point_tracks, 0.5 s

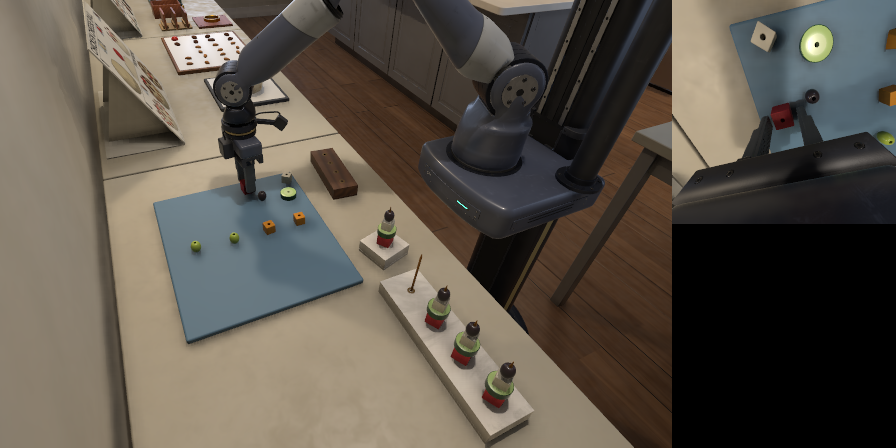R -200 -96 924, -4 75 66, 52 58 -63, 38. Base. Camera 590, 5 -75 -66
0: (239.6, 132.2, 0.845)
1: (240.7, 173.7, 0.942)
2: (250.6, 186.9, 0.906)
base: (0.000, 0.000, 0.000)

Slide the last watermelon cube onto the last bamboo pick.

0: (240.2, 134.6, 0.849)
1: (241.5, 176.1, 0.945)
2: (250.6, 188.4, 0.911)
